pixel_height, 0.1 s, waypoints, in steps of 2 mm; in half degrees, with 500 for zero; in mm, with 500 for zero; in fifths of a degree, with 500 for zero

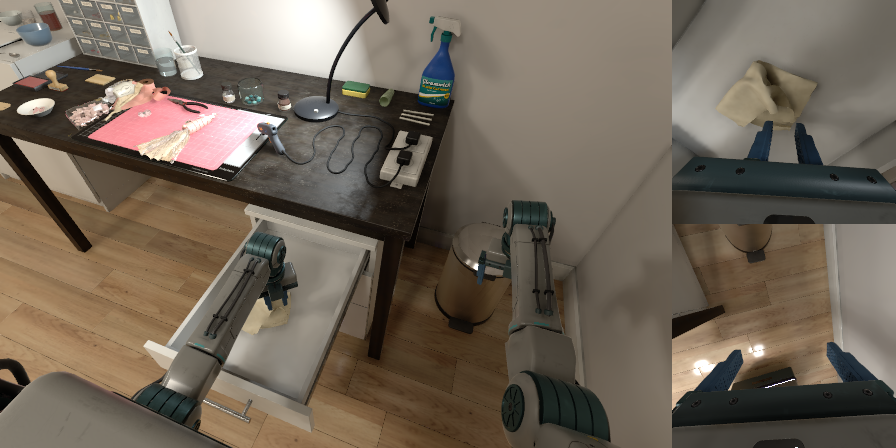R 394 702 474, 14 99 -7, 86 -16 -48, 110. L -152 812 499, 0 100 0, 93 0 36, 28. Head 21 46. Camera 1371, 0 72 69, 100 0 0

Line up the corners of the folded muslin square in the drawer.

R507285335 L272301277500469500503 E502501
